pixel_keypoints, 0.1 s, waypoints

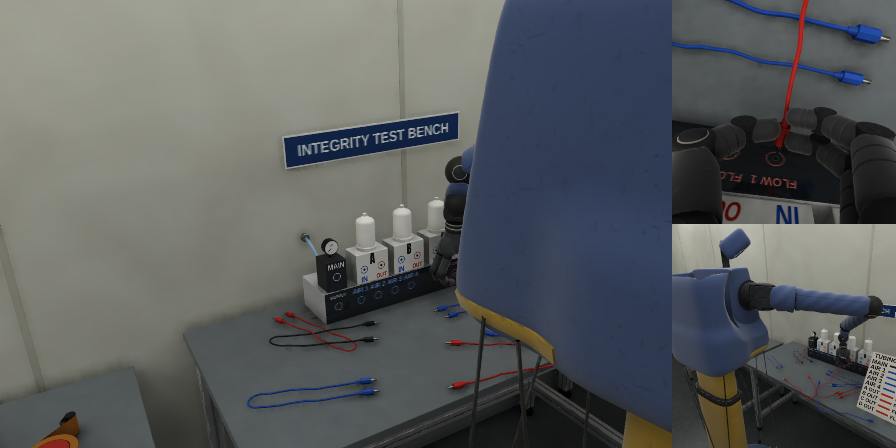R 357 181 1703, 0 92 40, -83 23 -51, 4, tips 0 -15 159, 15 11 159, -15 12 161. Base. Camera 799, -6 -94 -32

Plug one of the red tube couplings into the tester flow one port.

R613532506612582504608584507t500514491i500490495m500486493 B500500500
